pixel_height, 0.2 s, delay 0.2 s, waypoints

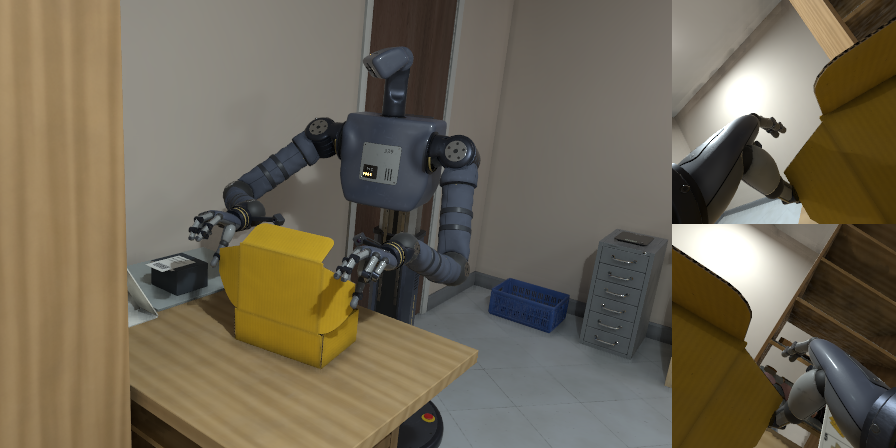R -270 438 1282, -29 63 -72, -32 -77 -54, 89, tips 11 -5 124, 24 99 126, 6 99 125, -10 40 66, -22 39 59. L 56 441 1105, -45 63 -63, 28 77 57, 89, tips 11 5 124, 24 -99 126, 7 -99 125, -10 -40 66, -21 -39 59. Base. Camera 661, 2 27 96, 100 -7 0

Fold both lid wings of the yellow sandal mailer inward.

R219247225500500499501t510498501i500500500m500500500r500500500l500500500 L345281222501500500501t511502501m500500500r500500500l501500499 B500500500
